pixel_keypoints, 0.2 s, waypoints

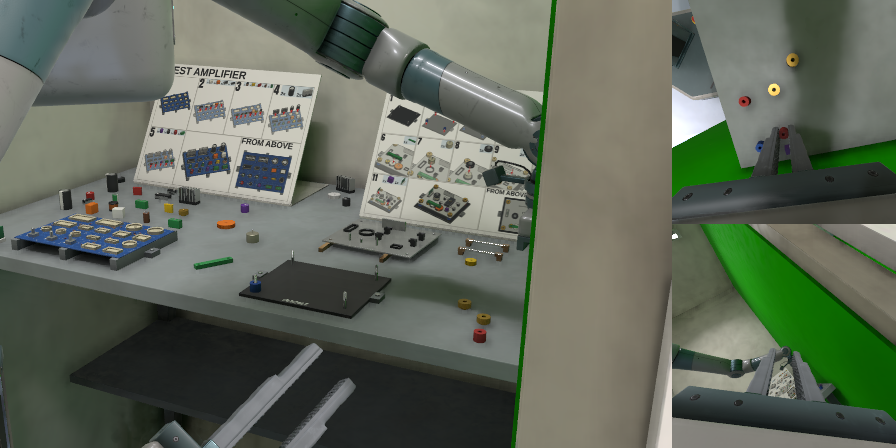R -11 131 695, 65 -62 44, 69 73 2, 30. L 289 132 1151, -1 95 32, 47 -28 84, 16. Base. Camera 512, 1 -95 -31

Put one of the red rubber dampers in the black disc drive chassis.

R388871500466693500506755500 L702486497697602491693610503 B500500500
